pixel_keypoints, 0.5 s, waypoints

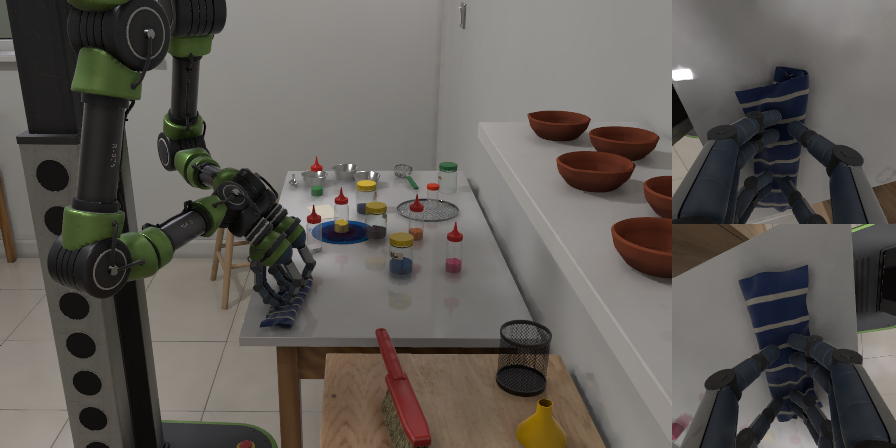R -113 159 1492, 19 91 36, -96 9 28, 9, tips 0 -13 146, 12 13 146, -12 13 147. L -90 128 1568, 18 91 37, 96 -7 -28, 8, tips 0 13 146, 12 -12 147, -12 -12 146. Base. Camera 728, -1 -93 -37

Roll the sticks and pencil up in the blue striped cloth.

R424537500450609499435612501t500500500i500500500m500500500 L438513503461582502446585504t500500500i500500500m500500500 B500500500
